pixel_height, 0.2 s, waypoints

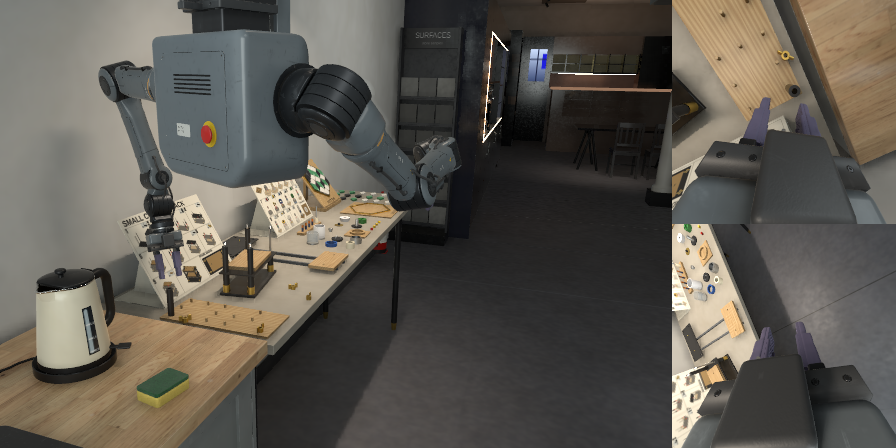R 275 369 1619, 7 81 59, 78 33 -54, 33. L -480 572 1503, 19 94 -28, -83 0 -55, 39. Base. Camera 690, 0 26 96, 100 -2 0

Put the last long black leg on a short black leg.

R423201322500500500499 L166275117500505500500 B500500500
